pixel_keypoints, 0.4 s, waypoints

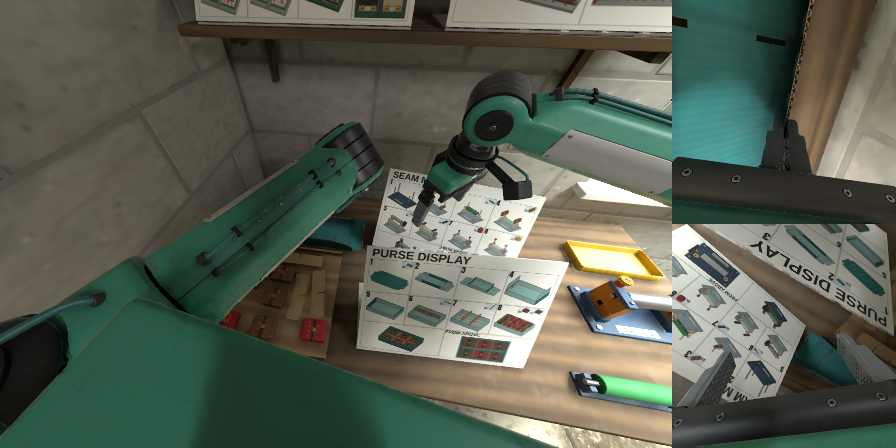R 215 -35 468, 2 55 83, -84 46 -28, 110. L -157 -48 891, 10 4 99, 13 -99 3, 3. Base. Head 17 49. Camera 1532, 0 -66 -75

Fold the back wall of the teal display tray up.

R626407503621454502577494502 L450480507460479506459492505 B500500500 E501500
